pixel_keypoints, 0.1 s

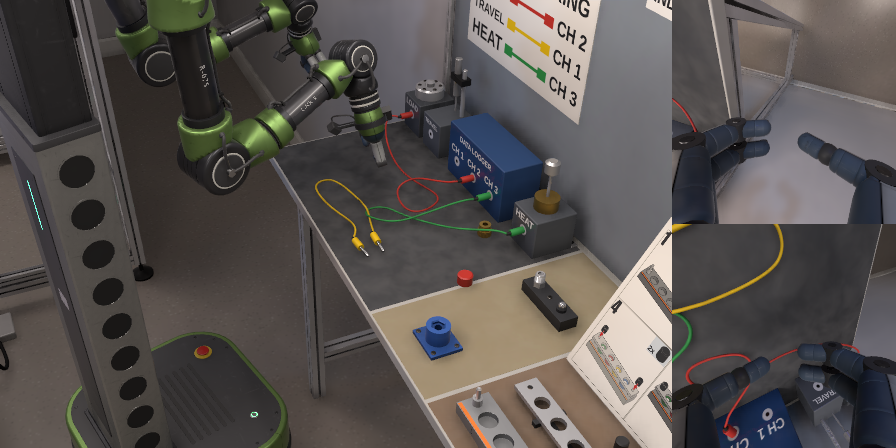R 83 -155 1707, 14 47 87, -27 -83 49, 26, tips 0 -22 130, 12 21 130, -12 21 130. L -35 -345 1980, 37 80 47, -40 -32 86, 26, tips 0 22 130, 12 -21 130, -12 -21 131. Base. Camera 989, -2 -80 -60

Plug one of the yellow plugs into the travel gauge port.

R521368478533429479526398480t500500500i500500500m500500500 L466225500481288502490293498t500500500i500500500m500500500 B500500500
